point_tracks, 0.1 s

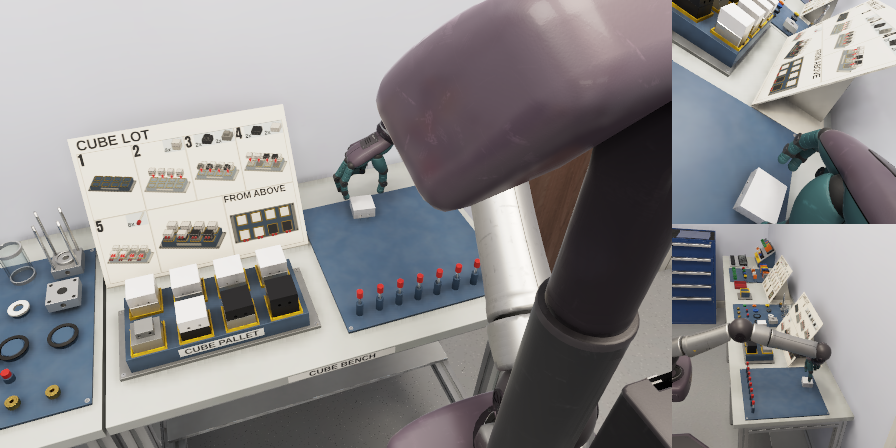R 61 -76 1211, 2 76 65, -99 12 -11, 63, tips 15 8 124, 24 86 125, 6 86 125, -10 40 66, -21 40 59. Base. Camera 1602, -2 -76 -65
0: (362.9, 143.3, 1.133)
1: (380.2, 186.9, 1.215)
2: (343.8, 191.1, 1.206)
3: (0.015, 0.008, 0.124)
4: (0.024, 0.086, 0.125)
5: (0.006, 0.086, 0.125)
6: (-0.010, 0.040, 0.066)
7: (-0.021, 0.040, 0.059)
base: (0.000, 0.000, 0.000)

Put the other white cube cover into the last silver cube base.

0: (362.2, 154.0, 1.149)
1: (379.6, 196.0, 1.232)
2: (343.5, 200.3, 1.223)
